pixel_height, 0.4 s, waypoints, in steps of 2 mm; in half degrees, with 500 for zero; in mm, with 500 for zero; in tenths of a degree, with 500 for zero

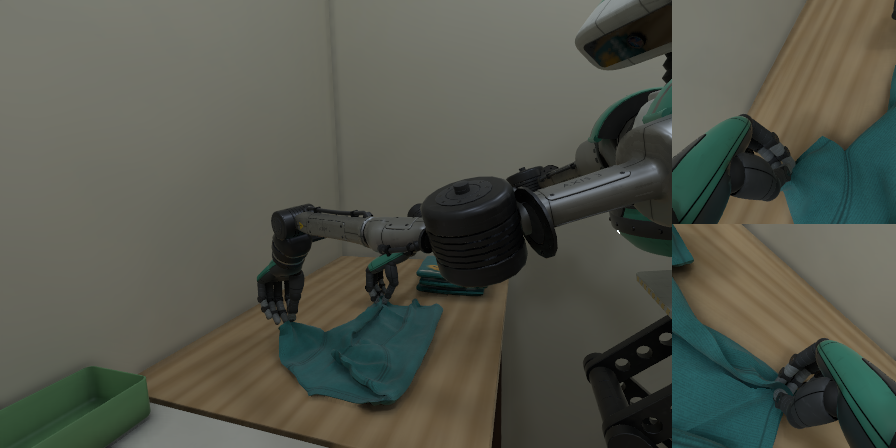R 96 340 968, 2 100 -1, -91 2 42, 0, tips 17 45 121, 21 59 125, 4 57 124, -13 55 122, -28 57 109. L -104 295 776, 2 100 -5, 46 -5 -88, 0, tips 15 -49 120, 20 -55 124, 4 -52 124, -13 -52 122, -27 -53 110. Base. Camera 1160, -1 15 99, 100 6 0

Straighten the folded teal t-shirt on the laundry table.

R383298412t501510496i499489496m500497499r500498500l500500500 L296306444501485500500t502490496i500508497m500501498r500500500l500501500 B500500500
